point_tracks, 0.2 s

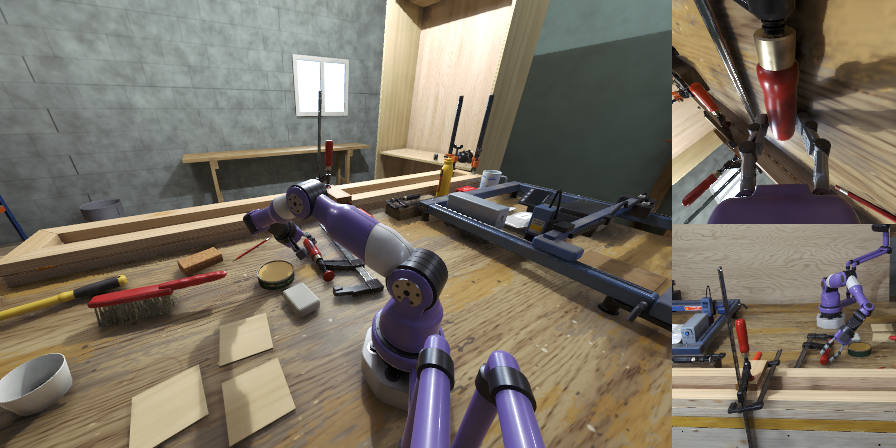R -94 73 798, 43 40 81, -70 72 1, 39. Camera 438, 0 -90 -43
0: (285.4, 231.6, 0.700)
1: (312.9, 238.5, 0.797)
2: (300.6, 251.2, 0.798)

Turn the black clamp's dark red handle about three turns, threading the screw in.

0: (286.0, 232.1, 0.701)
1: (313.4, 239.0, 0.798)
2: (301.3, 251.6, 0.799)
